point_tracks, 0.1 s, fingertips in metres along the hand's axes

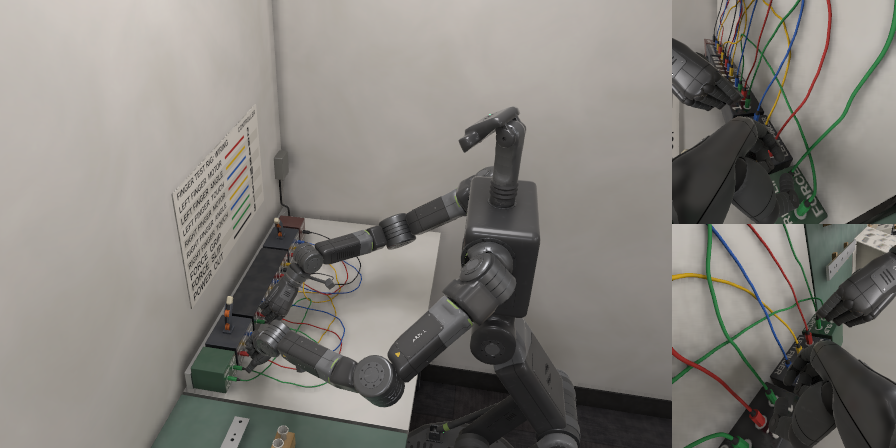R -199 274 1897, -55 48 68, -22 71 -67, 7, tips 18 31 106, 18 63 107, 6 43 74, -10 40 66, -22 39 60. L -236 390 1736, -62 67 40, -22 33 -92, 7, tips 17 -31 106, 18 -63 108, 6 -43 74, -10 -40 66, -21 -39 60. Base. Camera 1296, -1 -85 -53
0: (288.9, 298.2, 1.816)
1: (270.2, 310.6, 1.907)
2: (267.6, 317.8, 1.888)
3 thumb: (0.018, 0.031, 0.106)
4 index: (0.018, 0.063, 0.107)
5 middle: (0.006, 0.043, 0.074)
6 ring: (-0.010, 0.040, 0.066)
7 little: (-0.022, 0.039, 0.060)
10: (274.7, 338.5, 1.688)
11: (247.5, 367.4, 1.724)
12: (250.9, 362.1, 1.748)
13 thumb: (0.017, -0.031, 0.106)
14 index: (0.018, -0.063, 0.108)
15 middle: (0.006, -0.043, 0.074)
16 ring: (-0.010, -0.040, 0.066)
17 little: (-0.021, -0.039, 0.060)
base: (0.000, 0.000, 0.000)

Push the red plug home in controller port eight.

0: (289.4, 296.9, 1.813)
1: (270.8, 309.3, 1.904)
2: (268.2, 316.6, 1.886)
4 index: (0.018, 0.062, 0.107)
5 middle: (0.006, 0.044, 0.074)
7 little: (-0.021, 0.040, 0.060)
10: (274.5, 338.5, 1.688)
11: (247.3, 367.4, 1.724)
12: (250.8, 362.1, 1.749)
13 thumb: (0.017, -0.031, 0.107)
14 index: (0.017, -0.063, 0.107)
15 middle: (0.006, -0.044, 0.074)
